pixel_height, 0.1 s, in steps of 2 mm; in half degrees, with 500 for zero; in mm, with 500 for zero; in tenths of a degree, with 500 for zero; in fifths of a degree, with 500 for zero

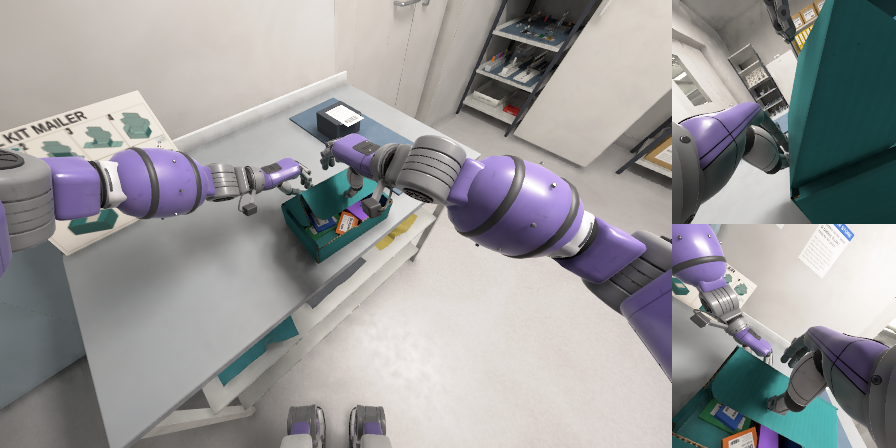R 4 352 368, -24 92 32, -55 -40 73, 58, tips 15 10 124, 21 83 125, 4 83 125, -12 83 122. L -82 483 459, 42 88 23, -66 47 -58, 3, tips 15 -37 124, 21 -56 125, 4 -56 125, -12 -57 121. Base. Head 0 54. Camera 1373, 0 81 58, 100 0 0

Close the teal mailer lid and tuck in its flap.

R338182504508500506501t500500500i500500500r500500500 L305189445t500500500i500499500m500500501 B500500500 E501500
